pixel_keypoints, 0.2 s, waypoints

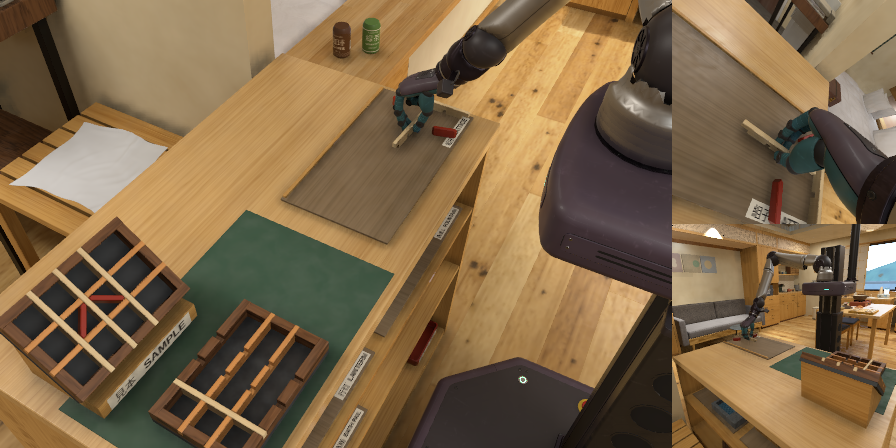R 155 -202 1274, 0 68 73, -87 -36 34, 5, tips 15 38 125, 24 58 125, 7 57 126, -10 40 61, -21 40 54. Base. Camera 810, 0 -69 -73

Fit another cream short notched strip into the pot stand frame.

R580276500579353501570348499t500506498i500497499m499497499r500501499l500500500 B500500500
